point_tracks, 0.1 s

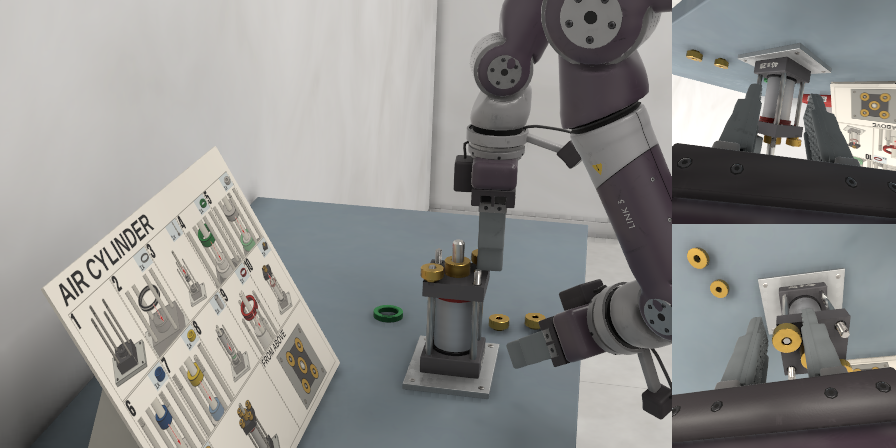R 182 34 1315, 0 94 34, -16 34 -93, 34. L 218 133 1207, -44 29 85, -85 18 -50, 42. Base. Camera 633, 1 -94 -35
0: (495.1, 154.0, 1.274)
1: (490.4, 243.9, 1.341)
2: (488.9, 260.6, 1.290)
10: (609.3, 322.8, 1.105)
11: (515.2, 353.6, 1.192)
12: (558.4, 340.0, 1.222)
base: (0.000, 0.000, 0.000)

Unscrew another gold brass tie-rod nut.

0: (493.9, 155.5, 1.271)
1: (496.8, 246.1, 1.336)
2: (481.0, 261.5, 1.290)
10: (609.3, 322.8, 1.105)
11: (515.2, 353.6, 1.191)
12: (558.4, 340.0, 1.222)
